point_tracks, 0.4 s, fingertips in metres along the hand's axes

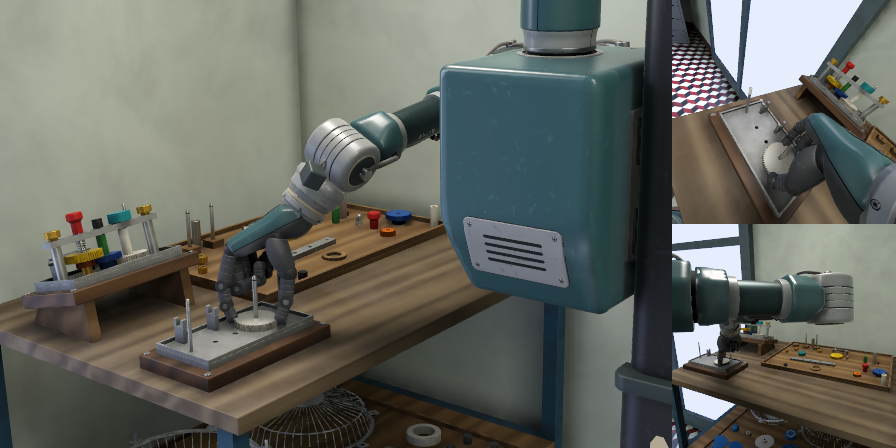R -100 109 1380, -1 100 3, -99 -2 15, 30, tips 16 15 125, 15 75 126, 7 45 63, -10 43 56, -22 42 51. Camera 518, -3 -96 -27
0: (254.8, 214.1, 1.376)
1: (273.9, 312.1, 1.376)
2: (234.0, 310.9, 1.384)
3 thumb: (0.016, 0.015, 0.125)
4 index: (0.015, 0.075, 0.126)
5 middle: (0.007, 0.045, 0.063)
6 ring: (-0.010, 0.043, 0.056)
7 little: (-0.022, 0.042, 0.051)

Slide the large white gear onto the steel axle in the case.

0: (255.1, 214.3, 1.376)
1: (274.3, 312.3, 1.376)
2: (233.9, 311.1, 1.384)
3 thumb: (0.016, 0.014, 0.125)
4 index: (0.015, 0.076, 0.126)
6 ring: (-0.011, 0.042, 0.056)
7 little: (-0.021, 0.041, 0.051)
